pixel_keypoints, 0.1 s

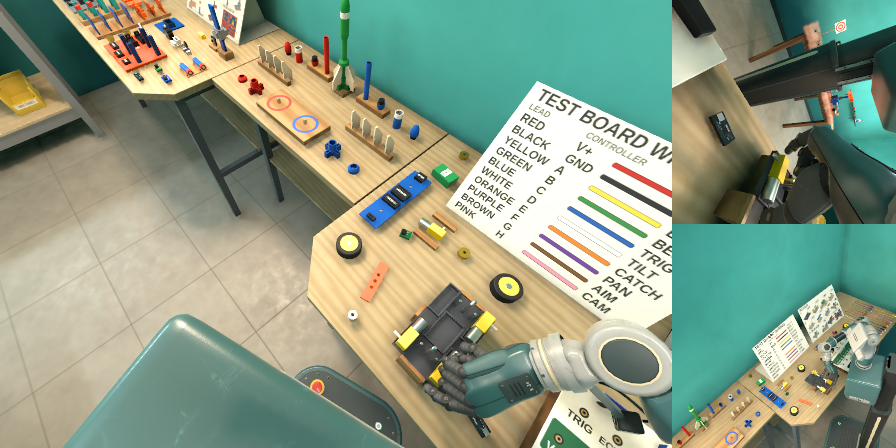R 183 234 474, -34 10 93, -76 56 -34, 53, tips 15 0 124, 15 94 125, 6 43 74, -10 40 64, -22 39 58. Base. Head 28 58. Camera 1354, 0 -53 -85

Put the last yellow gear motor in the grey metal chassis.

R689759440633682458600734454t500500500i500500500m500500500r500500502l501500501 B500500500
